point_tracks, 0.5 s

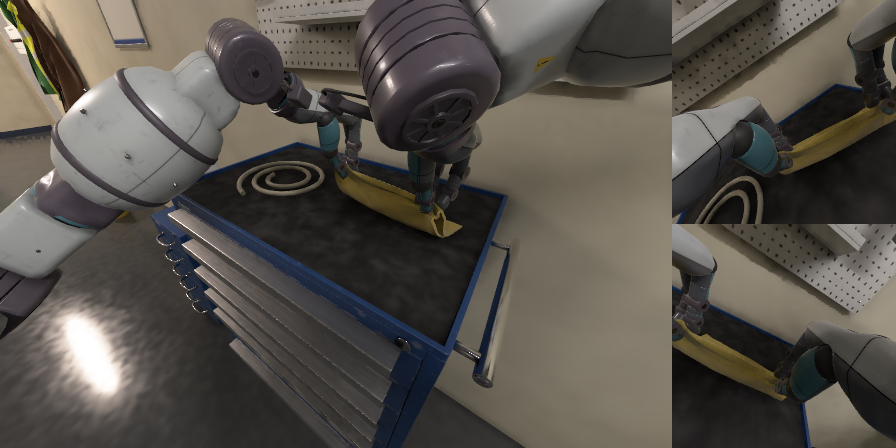R 157 -44 400, 15 65 74, 69 -61 40, 0, tips 22 42 154, 31 61 155, 5 60 153. L 24 -119 505, 22 70 68, -68 61 -40, 0, tips 21 -45 154, 30 -64 155, 6 -63 154. Camera 1246, 0 -82 -58
0: (445.2, 126.1, 0.310)
1: (428.4, 199.4, 0.396)
2: (435.0, 192.4, 0.404)
3: (0.022, 0.042, 0.154)
4: (0.031, 0.061, 0.155)
5: (0.005, 0.060, 0.153)
10: (333.3, 105.3, 0.424)
11: (343.2, 167.6, 0.501)
12: (349.7, 162.6, 0.509)
13: (0.021, -0.045, 0.154)
14: (0.030, -0.064, 0.155)
15: (0.006, -0.063, 0.154)

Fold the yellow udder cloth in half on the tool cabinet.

0: (421.5, 162.4, 0.308)
1: (409.8, 228.6, 0.393)
2: (416.7, 221.0, 0.401)
3: (0.024, 0.072, 0.143)
4: (0.028, 0.043, 0.146)
5: (0.007, 0.053, 0.150)
10: (315.0, 132.5, 0.420)
11: (327.8, 191.2, 0.497)
12: (334.6, 185.8, 0.505)
13: (0.025, -0.074, 0.142)
14: (0.028, -0.043, 0.147)
15: (0.007, -0.055, 0.150)
